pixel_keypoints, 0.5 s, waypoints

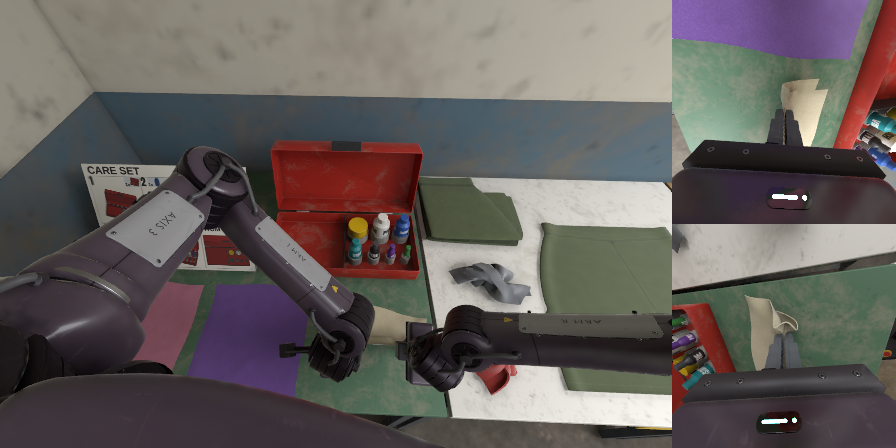R 168 280 677, 2 27 96, -7 96 -27, 3. L -2 270 684, 2 27 96, 6 -96 27, 2. Base. Head 17 52. Camera 758, 0 -62 -79

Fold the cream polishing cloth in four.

R586727491572696494572717493 L497717490498692492498703496 B500500500 E500500
